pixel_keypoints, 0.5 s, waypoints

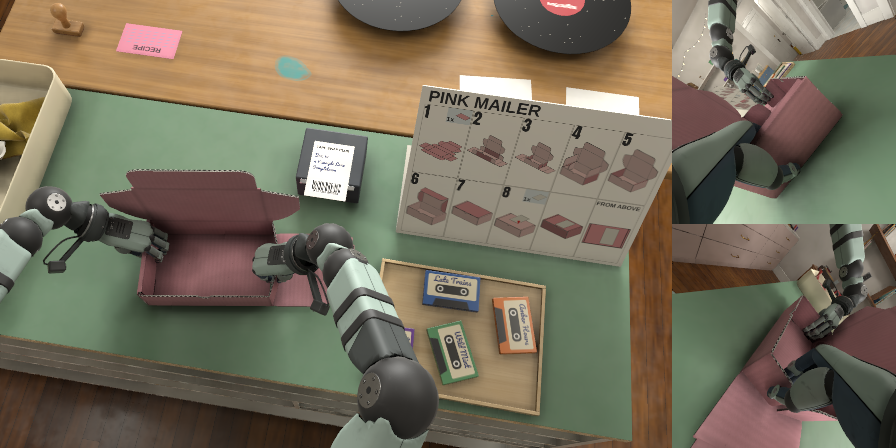R -108 96 1106, -1 36 93, -99 -14 5, 0, tips 13 32 104, 17 42 105, 4 42 104, -12 40 103. L -337 59 1143, 20 41 89, -98 -1 22, 6, tips 12 -32 104, 18 -51 104, 3 -49 104, -11 -50 102. Base. Camera 1100, 1 -38 -92

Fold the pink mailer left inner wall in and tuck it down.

R433537517445579511434577511t504529485i499483492m500493496r502494497 L284507500311546499322546500t501492497i500503499m500504498r500500500 B500500500
